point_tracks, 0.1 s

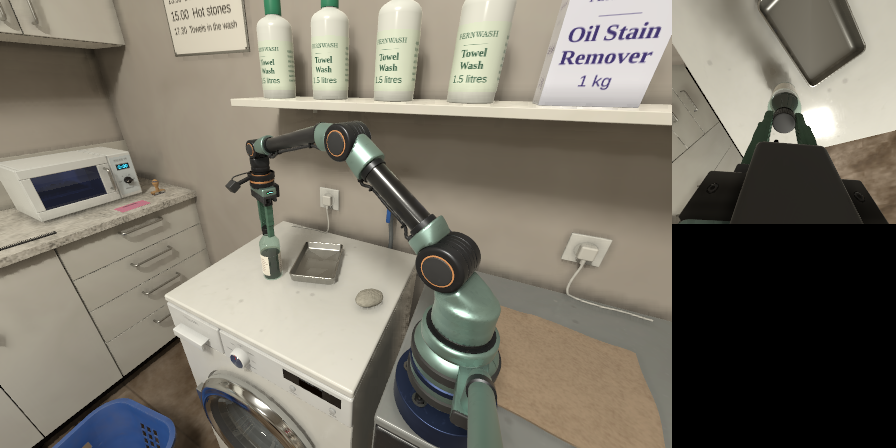R -198 17 799, -1 89 46, 62 37 -69, 31. Camera 537, 0 -89 -45
0: (262.1, 189.8, 0.743)
1: (262.8, 225.6, 0.816)
2: (270.6, 232.4, 0.781)

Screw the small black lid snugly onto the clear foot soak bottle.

0: (263.1, 195.8, 0.750)
1: (266.6, 233.1, 0.811)
2: (269.5, 235.9, 0.797)
